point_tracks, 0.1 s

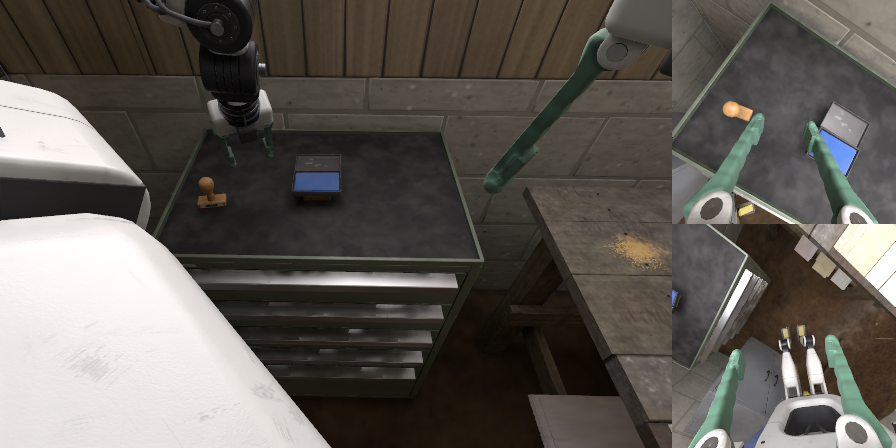R 183 -3 255, 0 67 74, 69 53 -49, 124. L -180 -146 740, -13 31 94, 93 -30 22, 62. Camera 578, 0 -67 -74
0: (727.9, 43.4, 0.166)
1: (498.7, 172.3, 0.290)
2: (712.7, 281.0, 0.220)
10: (241.4, 118.7, 0.627)
11: (267.5, 147.5, 0.749)
12: (228.6, 157.6, 0.731)

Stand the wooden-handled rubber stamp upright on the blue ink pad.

0: (728.6, 43.3, 0.166)
1: (499.0, 172.4, 0.290)
2: (713.4, 281.1, 0.219)
10: (219.1, 119.1, 0.625)
11: (243.8, 149.3, 0.748)
12: (206.6, 162.1, 0.721)
